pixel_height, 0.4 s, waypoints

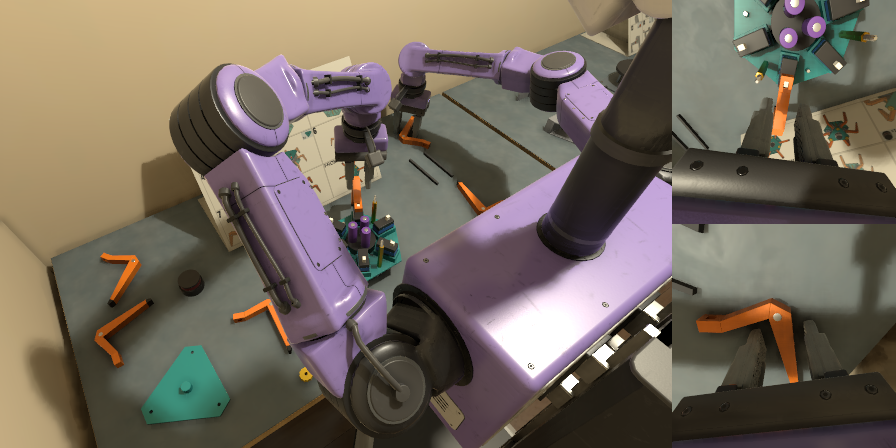R 183 730 954, 1 100 0, -92 1 40, 43. L 35 592 612, -1 100 1, -100 -1 -4, 26. Base. Camera 745, -1 77 64, 100 2 0

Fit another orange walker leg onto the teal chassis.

R405129015500500500469 L358179154500499499500 B500500500
